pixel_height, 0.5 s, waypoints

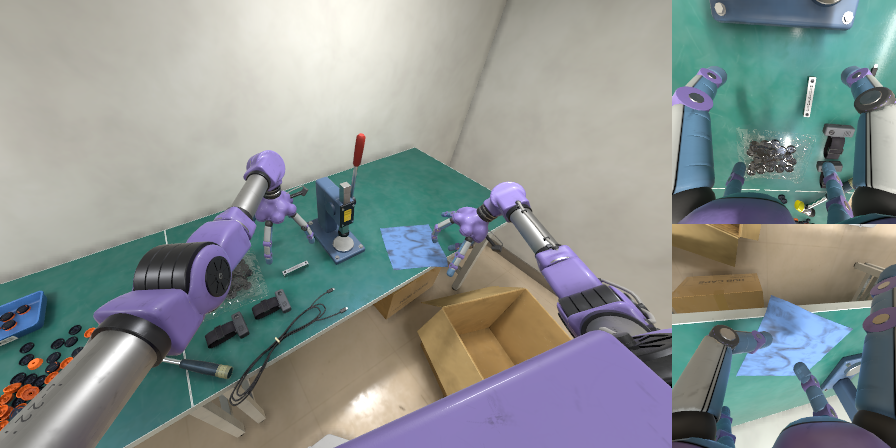R 410 712 639, -40 90 13, -89 -42 17, 51, tips 0 -36 179, 143 0 160, 0 35 179, -145 0 158. L -193 636 609, 0 100 0, 98 0 -19, 195, tips 0 110 179, 110 0 179, 0 -110 179, -110 0 179. Camera 784, 0 69 72, 100 0 0

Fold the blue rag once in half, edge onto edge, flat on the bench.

R452257041514518527503t500499500i504500496m500502501r499500499 L280234148500500500500
